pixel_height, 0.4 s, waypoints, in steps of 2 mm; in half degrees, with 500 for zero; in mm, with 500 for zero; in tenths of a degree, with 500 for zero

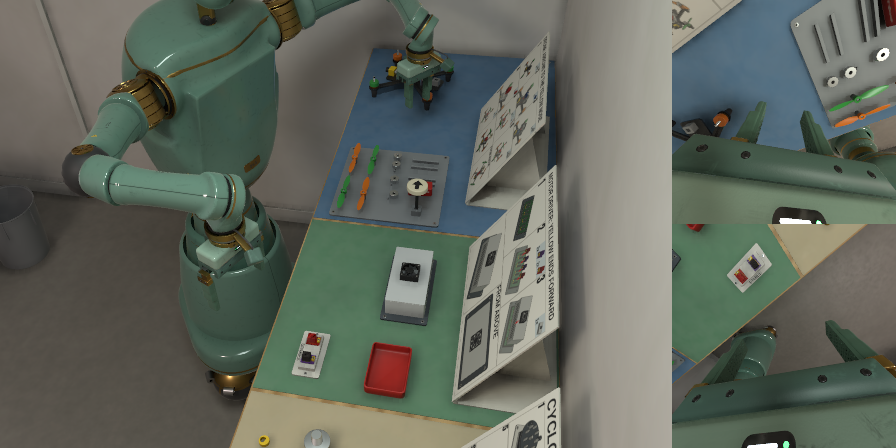R -224 939 856, 0 100 0, -60 0 -80, 110. L 170 1021 1566, 0 100 1, -81 1 -59, 49. Base. Camera 2006, -3 68 73, 100 4 0

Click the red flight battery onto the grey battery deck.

R236282533500500500500 L418119491499457500494 B500500500
